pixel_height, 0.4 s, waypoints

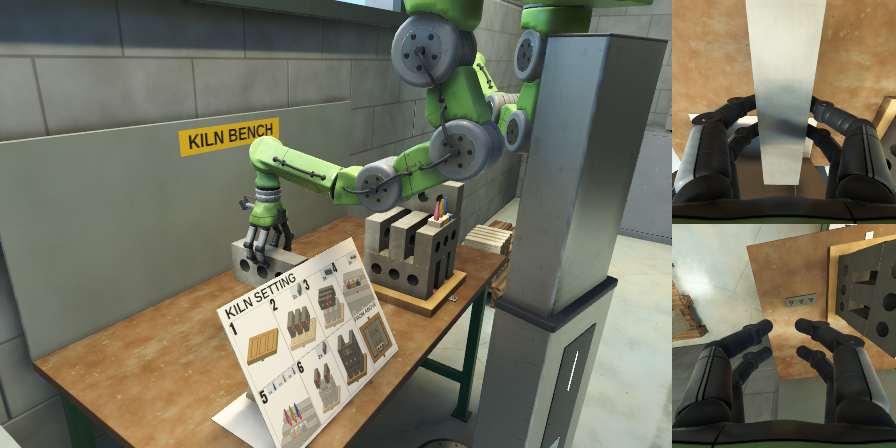R 436 281 1521, 1 100 0, -67 0 -74, 24, tips 18 -20 146, 18 20 146, -18 23 147, -18 -23 146. L -152 474 1013, 0 100 0, 57 0 82, 43, tips 19 28 145, 18 -31 146, -18 -31 146, -18 28 145. Base. Camera 681, 1 35 94, 100 -3 0

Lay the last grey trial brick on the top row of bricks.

R462145400500500500501t500500500i500500500m500500500r500500500 L314220270501501500485t500469486i500548476m500548476r500456478 B500500500
